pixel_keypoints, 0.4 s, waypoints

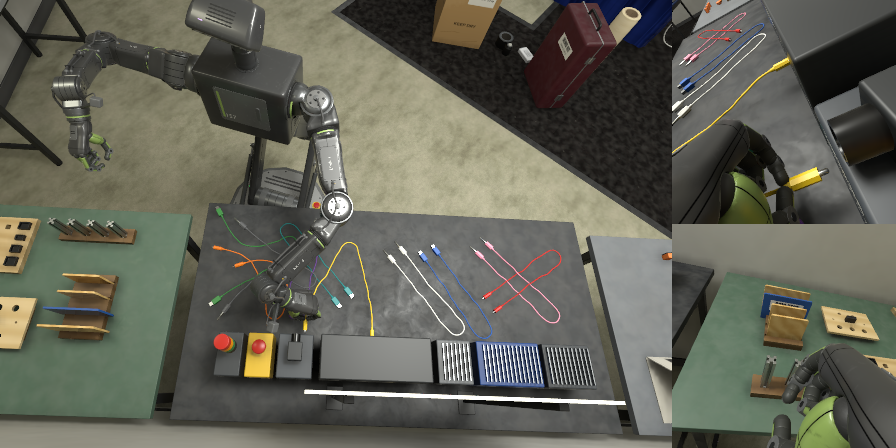R -694 -182 1159, 30 50 81, -35 85 -40, 4, tips 17 33 106, 18 61 108, 6 44 74, -10 40 66, -21 39 59. L -93 296 1194, -3 58 81, -100 5 -7, 0, tips 17 -37 107, 19 -53 108, 6 -45 63, -10 -43 56, -22 -42 51. Base. Camera 1258, 6 -40 -92

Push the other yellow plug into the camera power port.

R238369500274405500270414500t500500500i500500499m500500500r500500500l500500500 L468625494464648494474647495t501495498i501504498m500500500r500501501l500500500 B500501500
